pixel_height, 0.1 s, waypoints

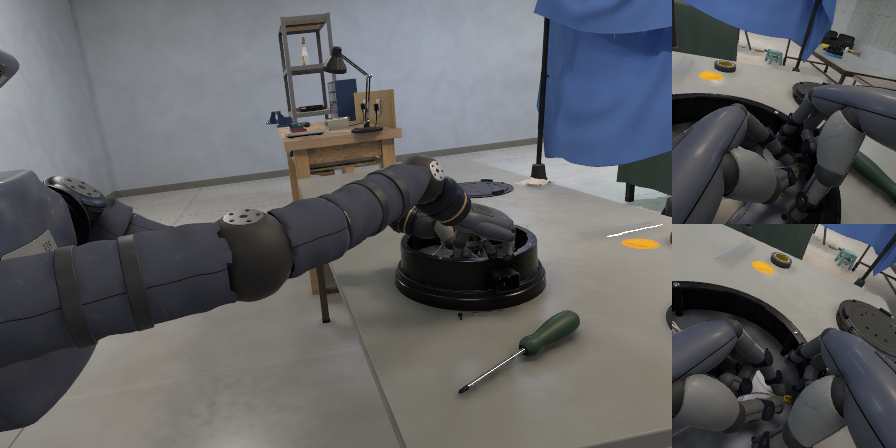R 229 304 750, 9 95 29, 99 -11 5, 59, tips 15 -5 124, 15 95 127, 6 44 74, -10 40 67, -22 39 60. L 218 301 756, 31 57 -76, -95 20 -24, 0, tips 17 -41 124, 16 -56 125, 7 -44 65, -10 -42 58, -22 -41 53. Camera 368, -3 27 96, 99 11 0

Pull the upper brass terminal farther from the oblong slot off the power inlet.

R485273039504502506501t500501500i499505498m500500500r501498497l501500500 L479259064500499501500t500487495i502514495m500501505r500501505l501501504
